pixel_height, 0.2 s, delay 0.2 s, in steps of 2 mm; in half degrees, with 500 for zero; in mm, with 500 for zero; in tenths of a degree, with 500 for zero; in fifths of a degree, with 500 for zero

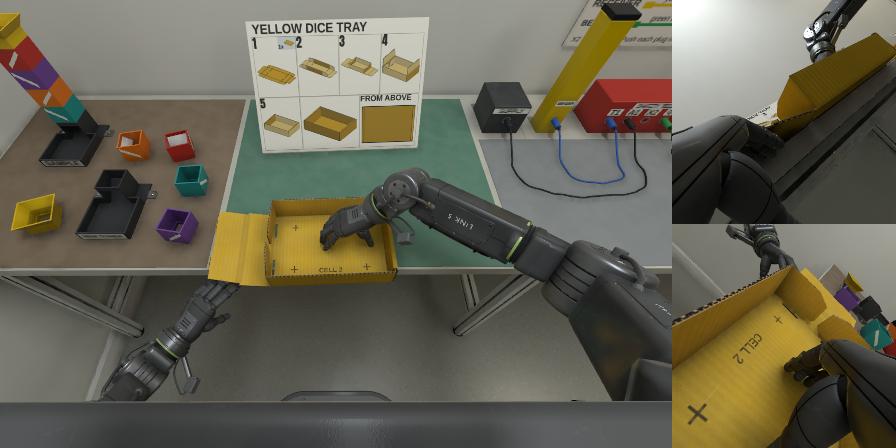R 26 611 337, -2 100 1, -100 -2 -6, 81, tips 13 -11 103, 18 89 104, 2 90 106, -11 90 102, -23 87 86. L -224 665 231, 46 61 64, -37 79 -49, 81, tips 13 10 103, 18 -88 104, 4 -88 106, -10 -89 102, -24 -88 86. Base. Head 0 57. Camera 1425, 0 84 54, 100 0 0

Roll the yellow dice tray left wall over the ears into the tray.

R347245405499500498500t500501501i500500500m502496501r500500500 L227289394501520499498t500497501i500502501m499503499r500504500l500502501 B500500500 E500500
